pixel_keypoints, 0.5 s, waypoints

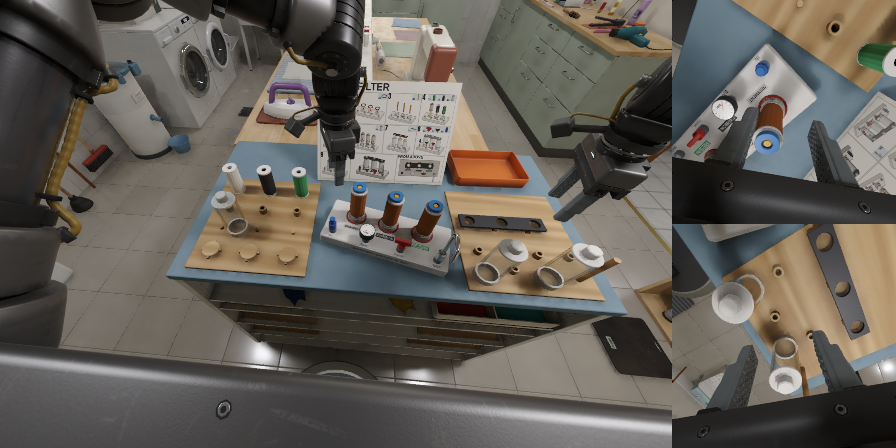R 434 -40 467, 0 60 80, 34 -75 56, 55. L 0 -120 553, -1 60 80, -23 -78 58, 50. Camera 1462, 0 -60 -80

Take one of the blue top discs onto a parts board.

R780390500 L527356532527412525519441528
